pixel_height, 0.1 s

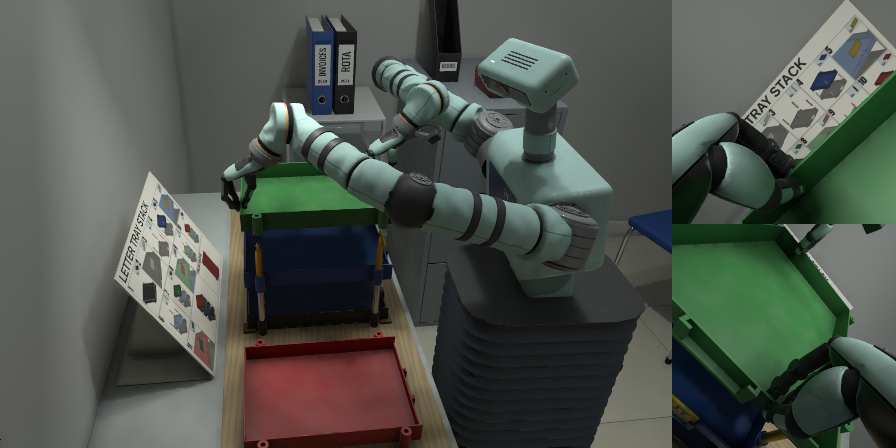R 115 600 1168, 0 100 0, -99 0 -13, 0, tips 13 31 104, 19 41 104, 2 41 105. L -179 587 1013, 0 100 0, 99 0 13, 0, tips 12 -33 104, 18 -43 105, 4 -44 105. Base. Camera 888, 1 53 85, 100 -3 0

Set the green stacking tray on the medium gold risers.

R378178284501499500500t501520491i497490495m503490494 L239205297501500500500t502481491i498516492m500504498 B500500500
